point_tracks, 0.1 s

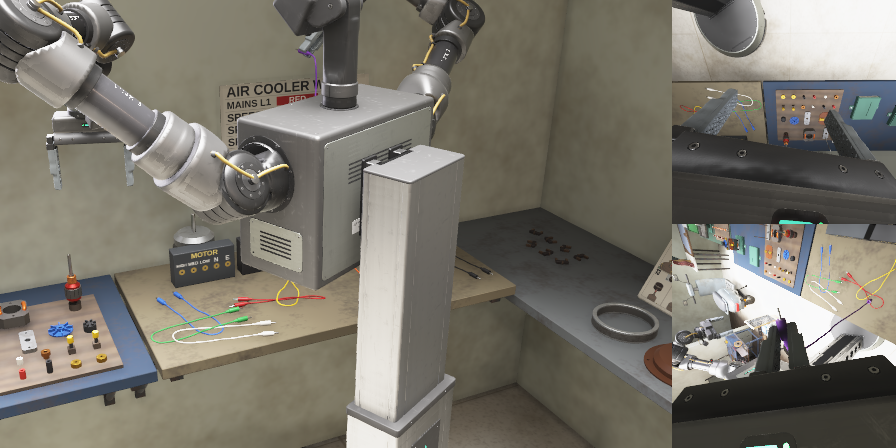R -71 -420 1841, -60 79 -14, 38 43 82, 11. L -425 -77 1344, -2 92 39, -97 7 -22, 110. Base. Camera 969, 2 -92 -39
0: (335.4, 11.4, 1.857)
1: (303.1, 44.9, 1.828)
2: (308.3, 52.7, 1.853)
10: (86.2, 112.5, 1.297)
11: (54.4, 181.1, 1.330)
12: (131.4, 177.1, 1.358)
base: (0.000, 0.000, 0.000)

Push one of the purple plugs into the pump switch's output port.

0: (335.4, 11.3, 1.857)
1: (303.4, 45.4, 1.830)
2: (308.0, 52.2, 1.852)
10: (86.3, 112.5, 1.297)
11: (54.4, 181.1, 1.330)
12: (131.4, 177.1, 1.358)
